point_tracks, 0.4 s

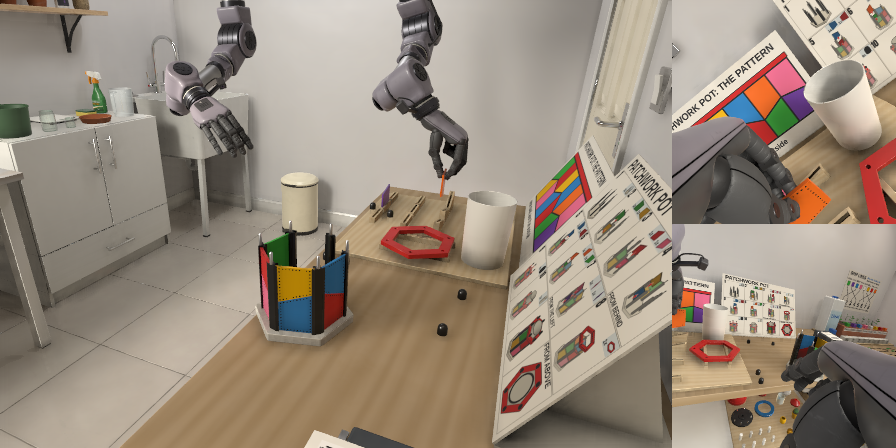R -229 -181 1036, 45 83 33, 43 13 -89, 96, tips 15 -12 123, 26 105 124, 5 106 125, -16 106 122, -40 102 103. L 248 -116 997, -2 92 39, -92 -17 35, 0, tips 15 -39 124, 21 -54 125, 5 -53 125, -12 -42 56, -28 -40 51. Base. Camera 426, 2 -92 -39
0: (210.6, 99.5, 0.996)
1: (232.5, 147.1, 1.088)
2: (244.2, 145.7, 0.984)
3: (0.015, -0.012, 0.123)
4: (0.026, 0.105, 0.124)
5: (0.005, 0.106, 0.125)
6: (-0.016, 0.106, 0.122)
7: (-0.040, 0.102, 0.103)
10: (450.4, 118.5, 0.950)
11: (439.5, 171.5, 1.000)
12: (448.4, 172.6, 0.993)
13: (0.015, -0.039, 0.124)
14: (0.021, -0.054, 0.125)
15: (0.005, -0.053, 0.125)
16: (-0.012, -0.042, 0.056)
17: (-0.028, -0.040, 0.051)
base: (0.000, 0.000, 0.000)

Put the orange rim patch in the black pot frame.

0: (210.6, 99.5, 0.996)
1: (232.5, 147.1, 1.088)
2: (244.1, 145.7, 0.984)
10: (451.5, 110.1, 0.943)
11: (440.5, 163.8, 0.994)
12: (449.3, 165.0, 0.986)
13: (0.017, -0.056, 0.118)
14: (0.020, -0.046, 0.122)
15: (0.005, -0.044, 0.121)
17: (-0.027, -0.039, 0.052)
